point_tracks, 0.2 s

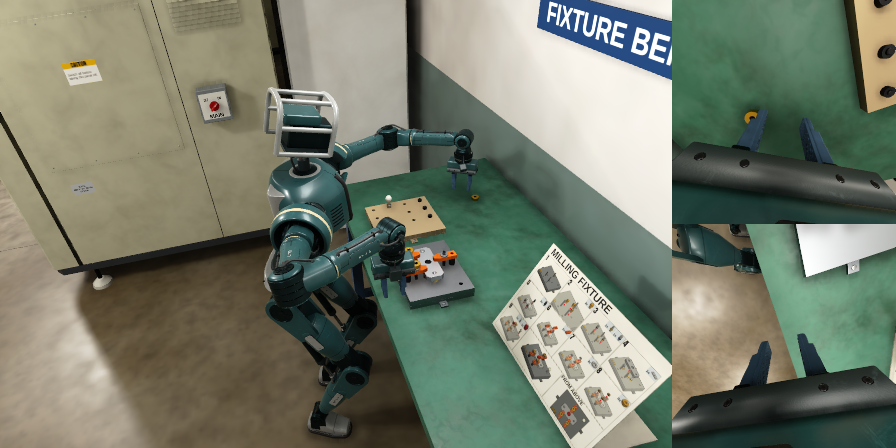R 162 188 1318, 11 81 57, 99 -16 4, 38. L 501 -148 1882, 10 81 57, -90 -17 41, 46. Base. Camera 1085, -11 -81 -57
0: (391.1, 257.2, 1.249)
1: (382.8, 292.1, 1.317)
2: (403.2, 288.6, 1.319)
10: (462.0, 159.2, 1.814)
11: (452.1, 184.9, 1.896)
12: (468.8, 187.2, 1.869)
base: (0.000, 0.000, 0.000)

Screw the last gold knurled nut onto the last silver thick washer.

0: (391.2, 257.4, 1.249)
1: (382.9, 292.2, 1.317)
2: (403.3, 288.7, 1.319)
10: (473.1, 161.1, 1.828)
11: (462.8, 187.7, 1.903)
12: (479.8, 187.4, 1.892)
